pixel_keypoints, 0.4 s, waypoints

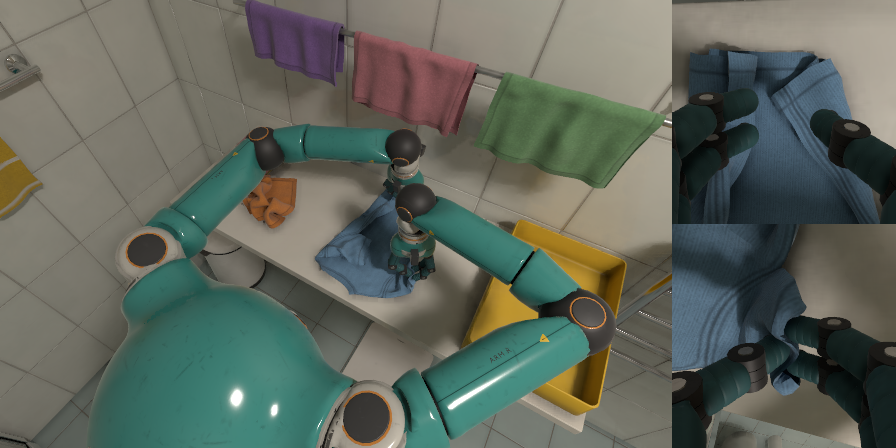R 169 110 861, 12 63 77, 99 -4 -12, 0, tips 0 -5 142, 12 8 145, -12 8 145. L 181 -73 974, 20 34 92, 80 48 -35, 30, tips 0 24 146, 12 -23 147, -12 -23 147. Base. Camera 1667, -2 -61 -79

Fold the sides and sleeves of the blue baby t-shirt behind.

R573522500567569500576569500t500506497i500495498m500496498 L568424500579464499560448501t500500500i500500500m500501500
